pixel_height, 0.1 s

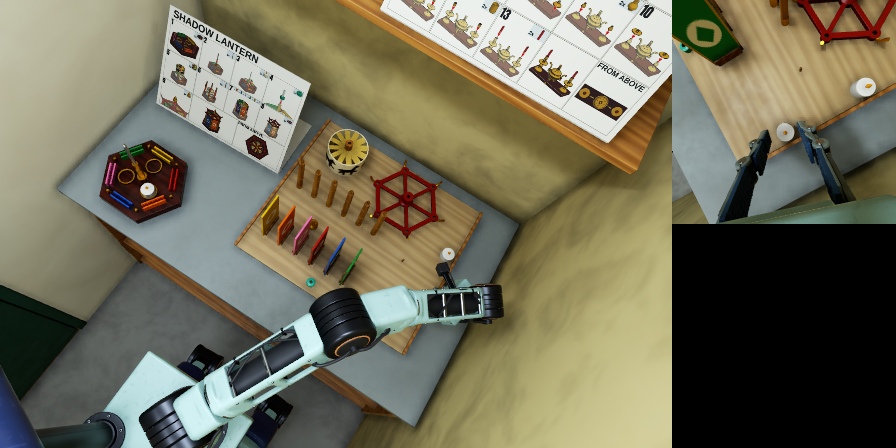R 374 1235 243, -17 97 18, 73 0 68, 48. Base. Camera 1321, 11 93 34, 99 -12 0

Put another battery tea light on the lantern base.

R422302075 B500500500
